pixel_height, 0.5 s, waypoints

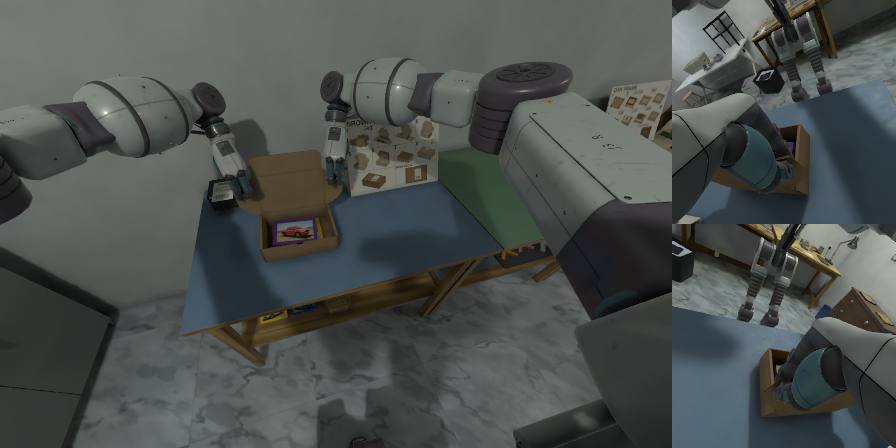R 7 453 602, 2 100 0, -23 1 -97, 0, tips 21 48 153, 29 64 155, 6 68 154. L -296 457 528, -1 100 0, -63 0 77, 0, tips 21 -46 152, 28 -62 153, 6 -65 154. Base. Head -13 48. Camera 646, 0 75 66, 100 0 0

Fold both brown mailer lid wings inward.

R335181191500545500500t505535484i500477489m500490495 L243196189500455499501t504471488i500520490m501509495 B500500500 E500500
